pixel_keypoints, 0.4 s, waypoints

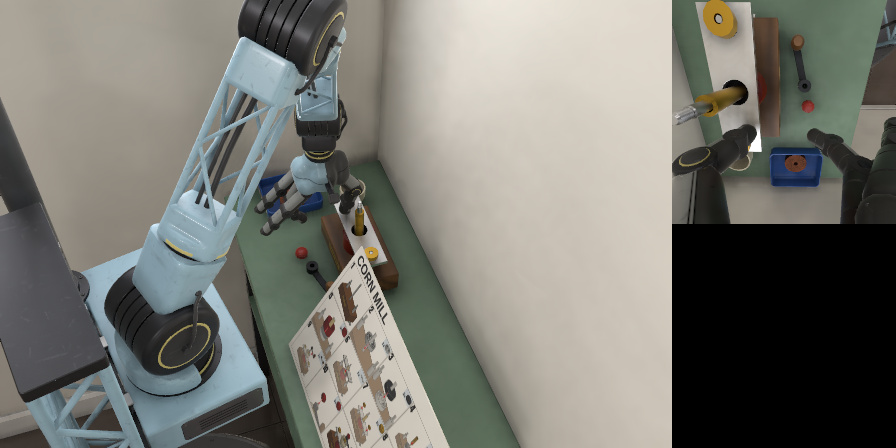R -30 -28 1792, 1 63 78, -97 21 -15, 68, tips 0 -50 176, 30 125 157, 0 42 178, -30 125 157. Camera 1482, -1 -64 -77

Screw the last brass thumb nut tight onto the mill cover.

R486395518506447517469459517t500505500i500500500m500500500r500500500
